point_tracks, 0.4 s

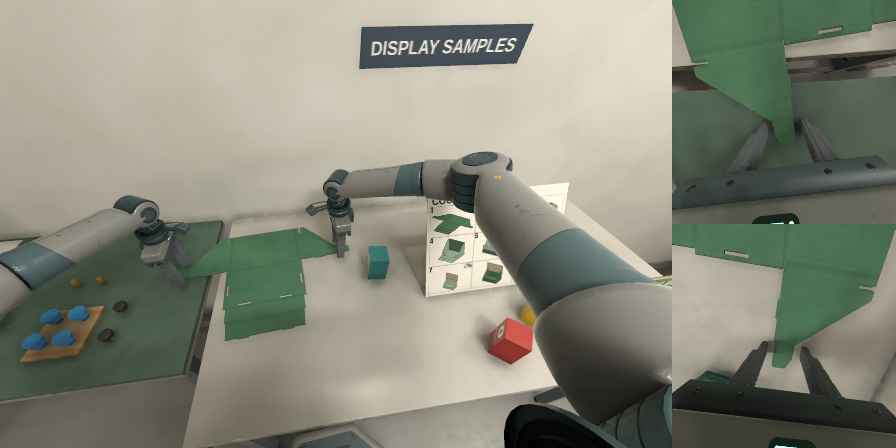R 8 78 871, 0 71 71, -21 -69 69, 60. L -484 153 795, 0 71 71, 21 69 -69, 60. Base. Head -11 45. Camera 682, 0 -71 -71
0: (337.6, 220.7, 0.787)
1: (340.0, 254.4, 0.844)
2: (334.9, 237.0, 0.899)
10: (163.5, 247.0, 0.710)
11: (179.1, 282.1, 0.768)
12: (184.5, 261.3, 0.823)
base: (0.000, 0.000, 0.000)
head: (-0.200, 0.780)

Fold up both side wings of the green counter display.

0: (337.6, 221.1, 0.788)
1: (339.6, 253.1, 0.850)
2: (335.4, 238.9, 0.896)
10: (164.0, 247.5, 0.712)
11: (180.1, 280.4, 0.774)
12: (184.5, 263.4, 0.820)
head: (-0.198, 0.779)
